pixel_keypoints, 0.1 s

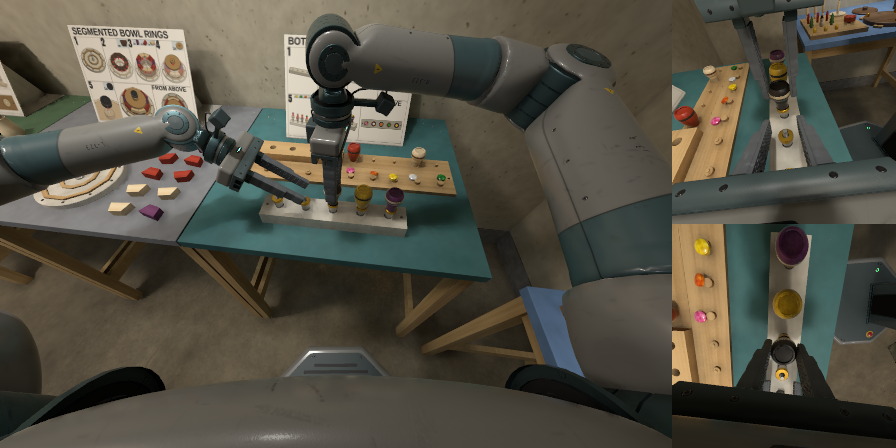R -6 -79 513, 0 59 80, -21 79 -58, 39. L -83 -79 528, 84 40 37, -12 80 -59, 42. Base. Camera 470, 0 -59 -80

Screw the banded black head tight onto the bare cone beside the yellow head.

R495380506498444482494453528 L415411501 B500500500
